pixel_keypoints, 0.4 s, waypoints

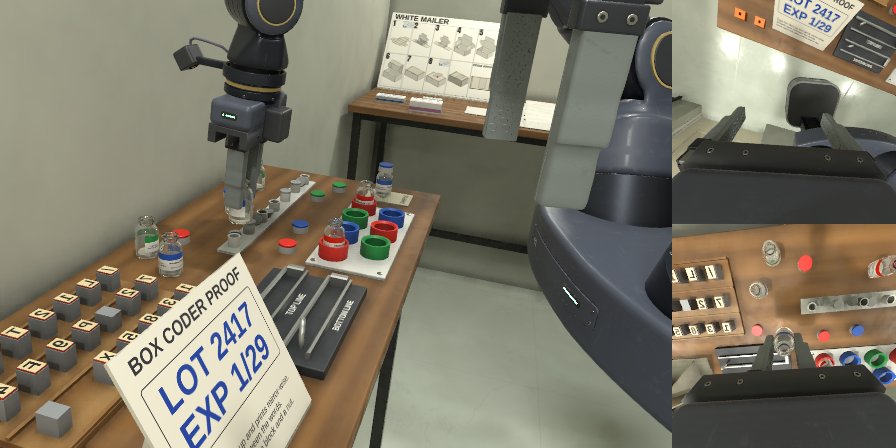R -115 -38 703, -17 90 40, 28 -35 90, 28. L 102 -42 308, -8 92 38, 4 -38 92, 110. Camera 353, 9 -92 -38

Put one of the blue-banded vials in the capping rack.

R520293639500429637508416624 L746082502663340501730436502
